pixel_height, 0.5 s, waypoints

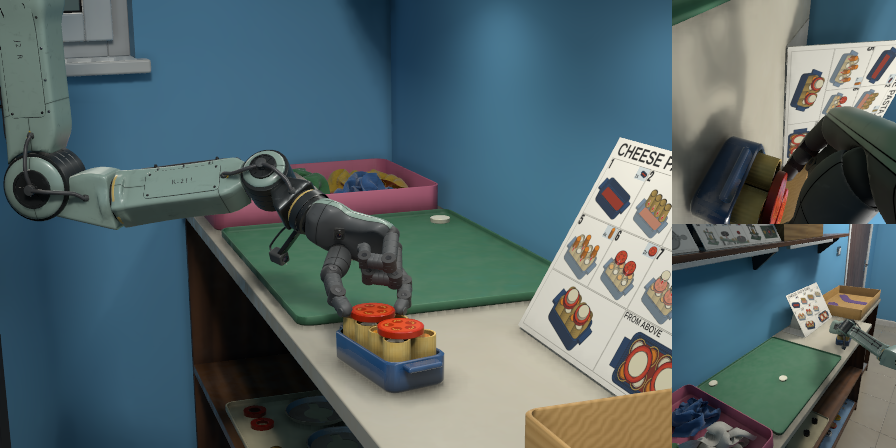R 40 425 1351, 8 50 -86, 99 2 11, 34, tips 18 19 149, 19 91 150, 8 54 79, -13 51 70. Base. Camera 501, 0 23 97, 100 2 0

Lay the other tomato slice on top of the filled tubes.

R372305074500501500504t500497500i500503500m500500500r500500500 B500500500
